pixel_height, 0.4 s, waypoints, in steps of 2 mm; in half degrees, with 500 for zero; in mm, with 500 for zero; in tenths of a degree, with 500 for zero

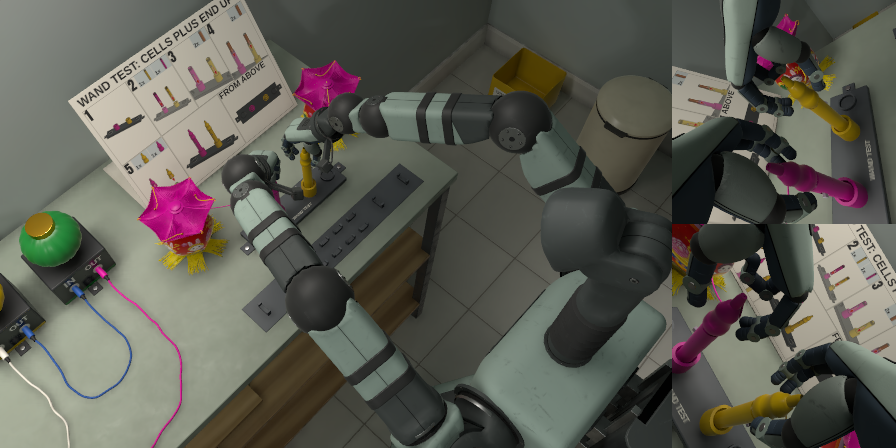R -95 1052 752, 1 100 0, -88 0 48, 32, tips 13 17 104, 20 62 105, 5 62 105, -8 34 55. L -155 1051 686, 1 100 0, -6 0 -100, 32, tips 12 -17 104, 20 -63 105, 5 -62 105, -8 -33 55. Base. Camera 2010, -3 87 50, 100 3 0

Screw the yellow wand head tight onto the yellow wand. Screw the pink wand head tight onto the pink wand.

R303159474499401500497t500502500i500499500m501498500r500500500 L271186475500401501499t500500500i500500500m501500500r500500500 B500500500
